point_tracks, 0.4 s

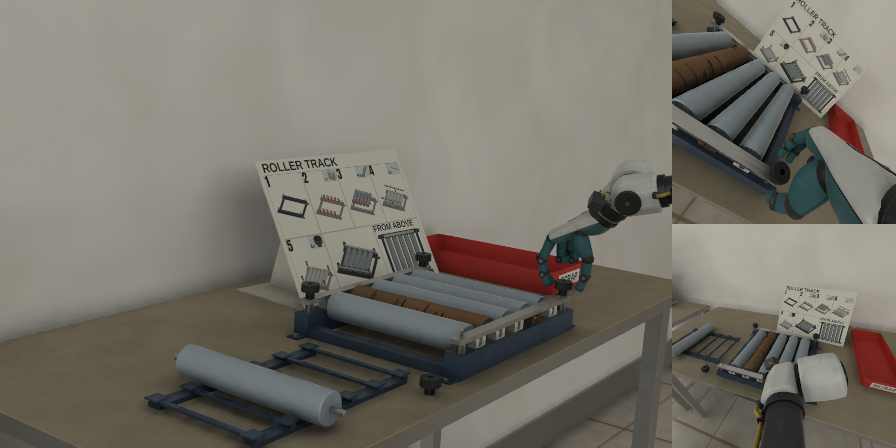R 415 104 1847, -5 98 19, -77 -16 61, 47, tips 15 16 124, 24 78 126, 6 78 125, -10 40 66, -21 39 59. Base. Camera 532, 5 -98 -19
0: (569.2, 215.4, 1.824)
1: (580.1, 283.8, 1.827)
2: (546.5, 276.7, 1.868)
3: (0.015, 0.016, 0.124)
4: (0.024, 0.078, 0.126)
5: (0.006, 0.078, 0.125)
6: (-0.010, 0.040, 0.066)
7: (-0.021, 0.039, 0.059)
base: (0.000, 0.000, 0.000)

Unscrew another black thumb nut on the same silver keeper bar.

0: (569.7, 215.5, 1.824)
1: (572.4, 284.9, 1.816)
2: (554.7, 275.7, 1.879)
4: (0.024, 0.077, 0.126)
6: (-0.010, 0.041, 0.065)
7: (-0.021, 0.040, 0.059)
